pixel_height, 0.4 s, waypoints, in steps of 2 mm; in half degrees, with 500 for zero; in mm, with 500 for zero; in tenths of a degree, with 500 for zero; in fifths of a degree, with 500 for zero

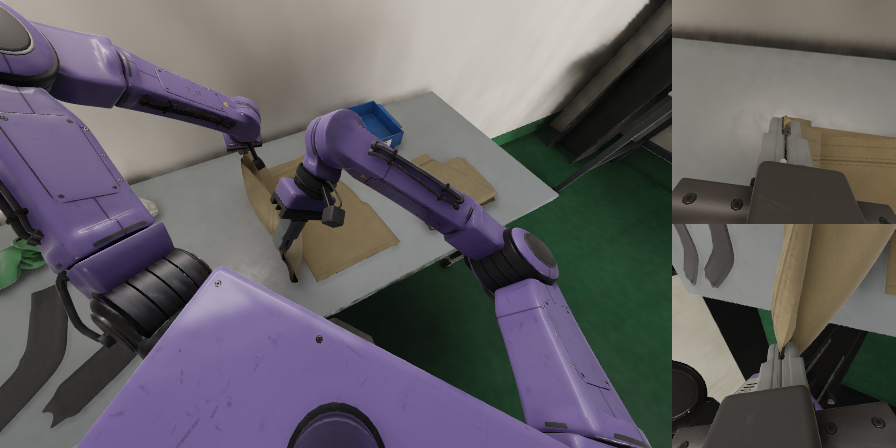R -102 388 185, -49 76 -43, 69 64 34, 4. L -293 495 555, -38 81 45, 88 18 43, 6. Base. Head 26 60. Camera 1436, 0 87 50, 100 0 0

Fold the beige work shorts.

R280241525499500500496 L241149470500500500498 B500500500 E496500
